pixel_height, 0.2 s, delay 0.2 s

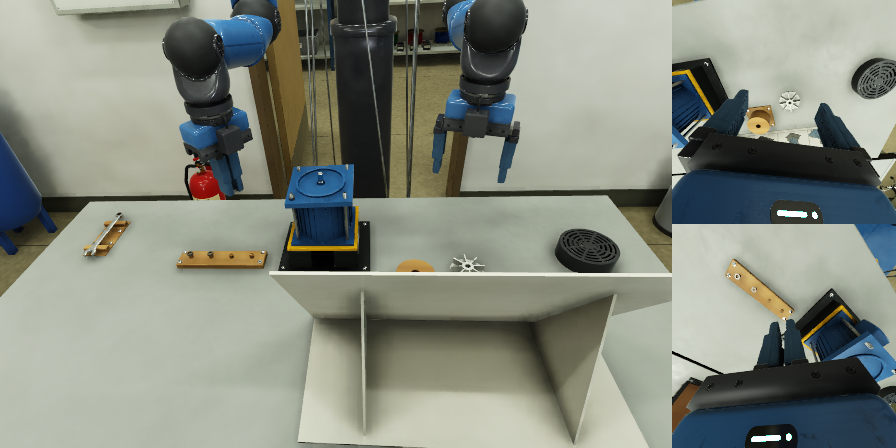R -203 362 570, 0 100 0, 68 0 73, 9. L 202 356 573, 0 100 0, 92 0 -38, 94. Camera 525, -4 63 78, 100 6 0

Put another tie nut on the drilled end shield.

R233169189500466500498 L468167169
